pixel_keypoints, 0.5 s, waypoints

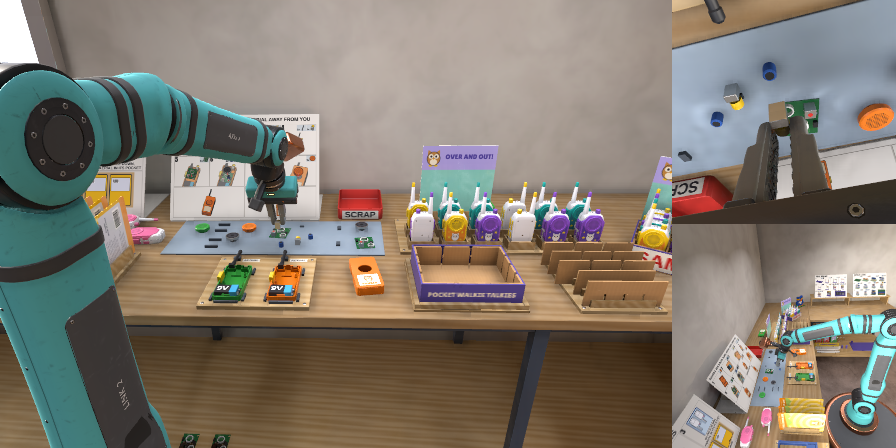R -140 -13 1073, 4 67 74, -100 0 5, 11. Base. Camera 523, -2 -90 -43

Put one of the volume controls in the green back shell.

R404471405419527413408527413 B500500500
